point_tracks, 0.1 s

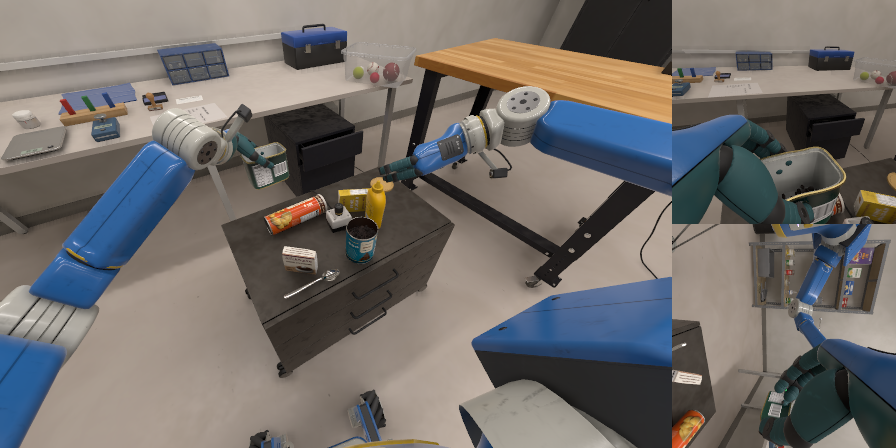R 122 -109 528, -56 8 82, -75 37 -55, 32, tips 15 24 124, 21 70 125, 4 70 125. L -176 -158 608, 54 23 81, 59 58 -56, 47, tips 15 -13 124, 21 -75 126, 4 -76 126. Base. Head -17 46. Camera 705, 0 -70 -72
0: (447.0, 153.2, 0.429)
1: (401.2, 167.7, 0.542)
2: (385.7, 174.1, 0.514)
3: (0.015, 0.024, 0.124)
4: (0.021, 0.070, 0.125)
5: (0.004, 0.070, 0.125)
10: (215.4, 130.9, 0.512)
11: (267.8, 163.5, 0.590)
12: (255.9, 151.3, 0.627)
13: (0.015, -0.013, 0.124)
14: (0.021, -0.075, 0.126)
15: (0.004, -0.076, 0.126)
base: (0.000, 0.000, 0.000)
head: (-0.303, 0.797)

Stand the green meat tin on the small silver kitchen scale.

0: (447.1, 153.2, 0.429)
1: (401.3, 167.7, 0.542)
2: (385.7, 174.1, 0.514)
3: (0.015, 0.023, 0.124)
5: (0.004, 0.071, 0.125)
10: (201.2, 117.5, 0.482)
11: (256.8, 152.1, 0.565)
12: (247.5, 142.8, 0.594)
13: (0.016, -0.028, 0.123)
14: (0.021, -0.066, 0.124)
15: (0.004, -0.070, 0.124)
